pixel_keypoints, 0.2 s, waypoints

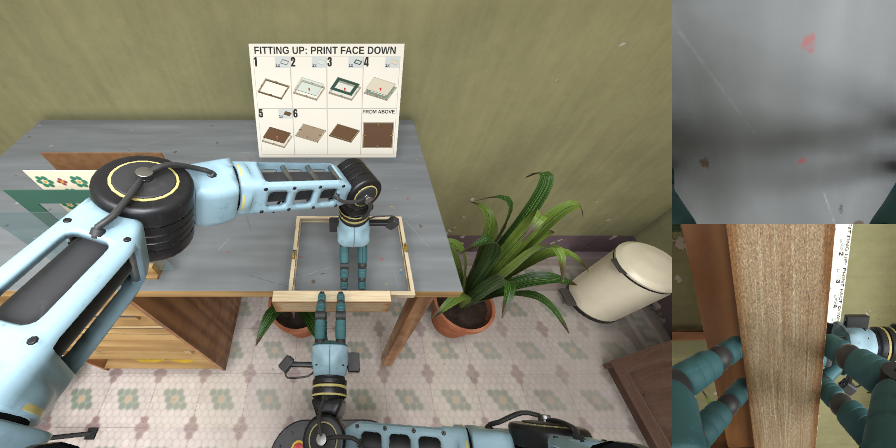R -9 166 589, 1 -78 62, 0 -62 -78, 47, tips 18 -32 131, 19 32 130, -19 32 130, -19 -32 131. L 36 68 671, 0 63 78, 0 78 -63, 112, tips 19 90 117, 19 -88 118, -19 -88 118, -19 90 116. Base. Head 0 51. Camera 1431, 0 -62 -78

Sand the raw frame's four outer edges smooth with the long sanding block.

R499711503500623494499607514t500522494i501467488m501466488r499535487 L517500505515585507514513504t500523469i500470454m500470454r500528456 B500500500 E499499
